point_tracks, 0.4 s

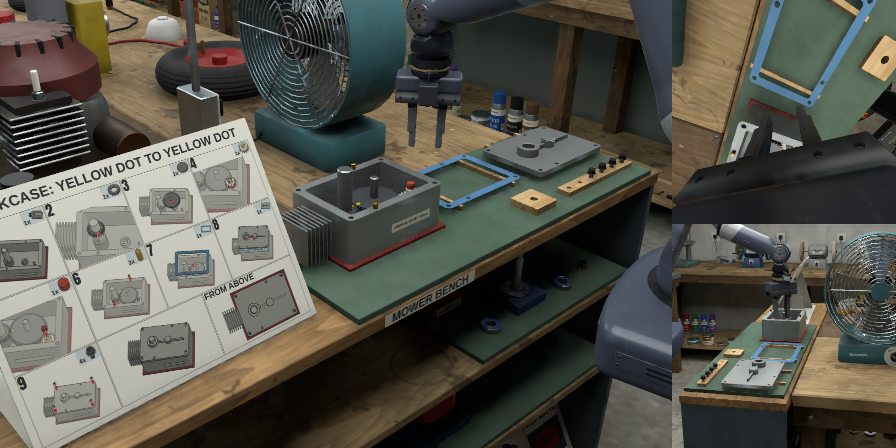R 158 -150 1362, -1 88 48, 99 7 -12, 36. Base. Camera 653, 0 -88 -48
0: (428.7, 72.7, 1.305)
1: (408.6, 137.5, 1.365)
2: (440.1, 139.4, 1.359)
base: (0.000, 0.000, 0.000)

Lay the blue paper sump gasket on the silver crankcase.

0: (453.4, 75.3, 1.319)
1: (433.3, 137.9, 1.386)
2: (463.3, 142.8, 1.366)
